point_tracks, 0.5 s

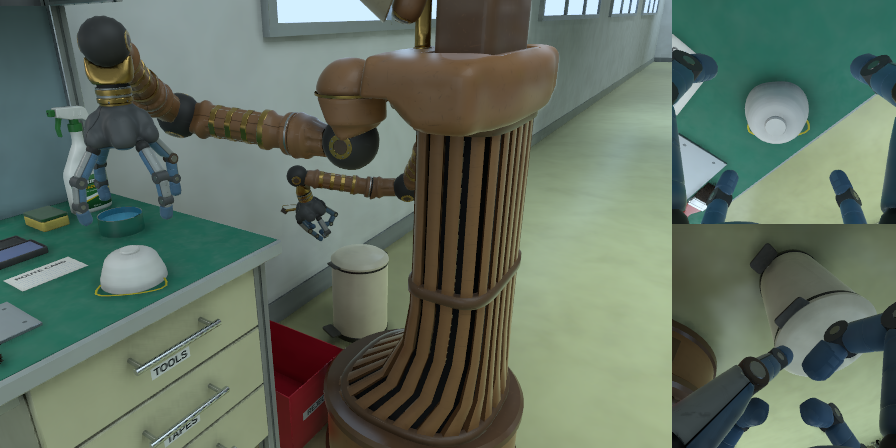R -63 52 2063, 29 82 49, 81 -49 33, 15, tips 0 0 179, 34 0 132, 0 35 132, -34 0 132. L -380 -44 963, 3 93 37, 58 -31 75, 170, tips 0 95 179, 95 0 179, 0 -95 179, -95 0 179. Camera 1307, -2 -93 -37
0: (310.0, 211.1, 2.005)
1: (315.7, 238.1, 2.057)
2: (322.9, 233.7, 2.069)
3: (0.000, 0.000, 0.179)
4: (0.034, 0.000, 0.132)
5: (0.000, 0.035, 0.132)
6: (-0.034, 0.000, 0.132)
10: (121.1, 136.5, 0.919)
11: (173.7, 186.7, 1.035)
12: (84.8, 215.1, 0.892)
13: (0.000, 0.095, 0.179)
14: (0.095, 0.000, 0.179)
15: (0.000, -0.095, 0.179)
16: (-0.095, 0.000, 0.179)

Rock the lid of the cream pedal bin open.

0: (310.2, 216.9, 2.014)
1: (316.0, 243.6, 2.067)
2: (323.0, 239.3, 2.079)
6: (-0.035, 0.000, 0.132)
10: (121.4, 137.4, 0.920)
11: (173.9, 187.5, 1.036)
12: (84.9, 216.0, 0.892)
